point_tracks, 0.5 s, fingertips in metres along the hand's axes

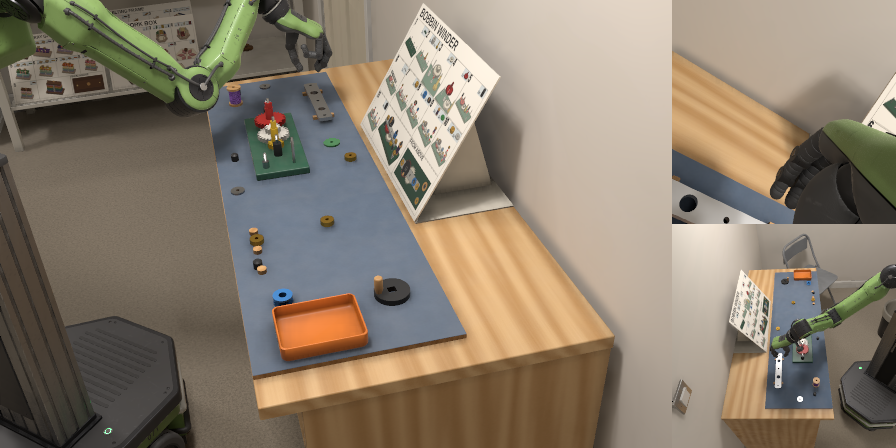R -62 -362 1737, 6 83 55, 99 -10 3, 25, tips 15 26 124, 24 66 125, 7 67 125, -10 40 66. Base. Camera 780, -6 -83 -55
0: (303.4, 12.4, 1.671)
1: (297.9, 65.1, 1.736)
2: (317.7, 63.4, 1.738)
3 thumb: (0.015, 0.026, 0.124)
4 index: (0.024, 0.066, 0.125)
5 middle: (0.007, 0.067, 0.125)
6 ring: (-0.010, 0.040, 0.066)
base: (0.000, 0.000, 0.000)

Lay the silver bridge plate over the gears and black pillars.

0: (303.7, 12.8, 1.670)
1: (298.2, 65.6, 1.735)
2: (318.2, 63.8, 1.736)
6 ring: (-0.010, 0.040, 0.065)
base: (0.000, 0.000, 0.035)
